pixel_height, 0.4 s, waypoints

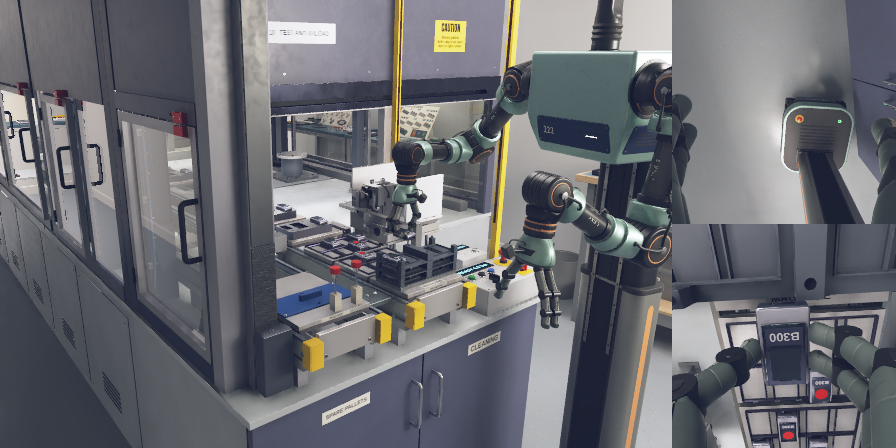R 206 518 1659, -1 100 0, -79 0 -61, 31, tips 0 -23 145, 12 24 146, -12 24 146. L 376 488 1060, -12 99 -6, -40 0 92, 126, tips 0 75 145, 12 -74 147, -12 -74 147. Base. Camera 798, 0 29 96, 100 0 0

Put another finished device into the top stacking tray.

R434231281500500499485t500516495i500488497m500488497 L522305310500500500500 B500500500
